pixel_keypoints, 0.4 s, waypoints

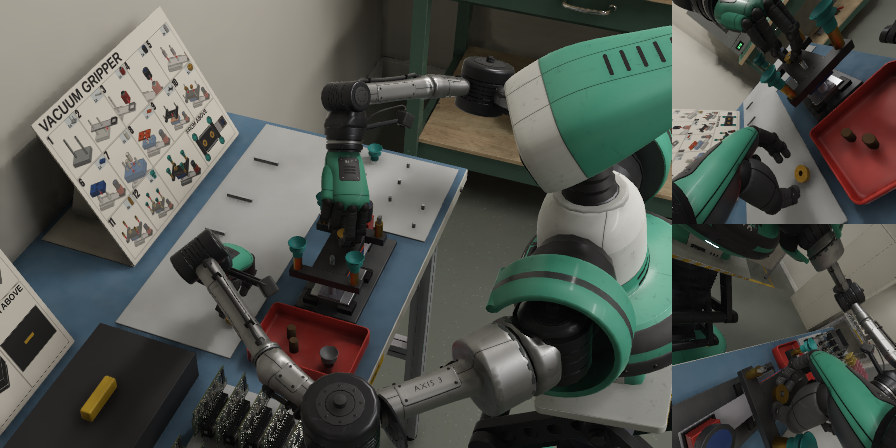R 16 12 1587, -17 75 64, 18 66 -73, 21, tips 15 30 124, 24 66 125, 6 67 125, -9 40 64, -21 39 57. L -168 121 1543, -15 69 71, -37 62 -69, 40, tips 15 -20 125, 24 -74 126, 6 -74 125, -10 -40 66, -21 -39 60. Base. Camera 1169, 0 -75 -66

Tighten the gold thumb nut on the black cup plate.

R521436491515504495506516505t502514496i499493498m500492497r500500495l500501497 L402535500388629500405592500t500500500i500501500m500500500r500500499l500500500 B500500500
